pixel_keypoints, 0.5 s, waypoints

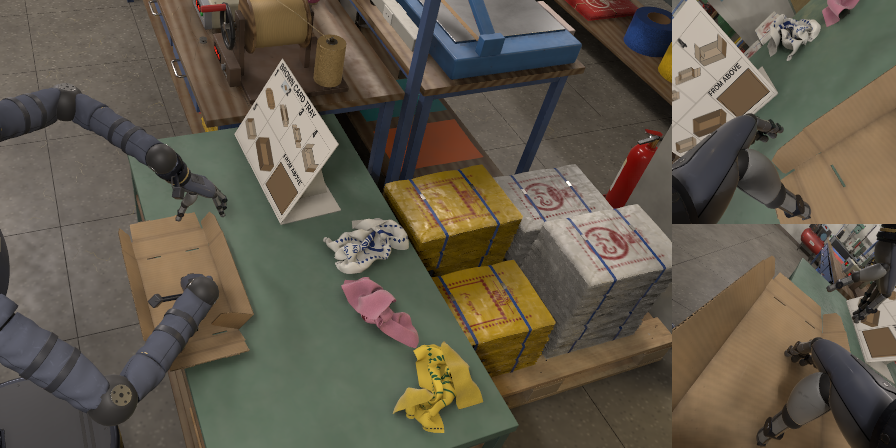R -362 208 1724, -12 67 74, -29 -73 62, 96, tips 15 -14 123, 21 106 124, 5 105 124, -12 107 122, -28 105 102. L -362 -25 1842, -19 71 68, -91 13 -39, 96, tips 15 12 123, 21 -106 124, 4 -106 125, -13 -107 122, -28 -104 102. Base. Camera 2270, 11 -69 -72

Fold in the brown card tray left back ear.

R355585507359657506352602506t500502501i500500500m499502501r500499500l500500500 L369436501344489501387482501t500500500i500500500m500500500l500500500 B500500500
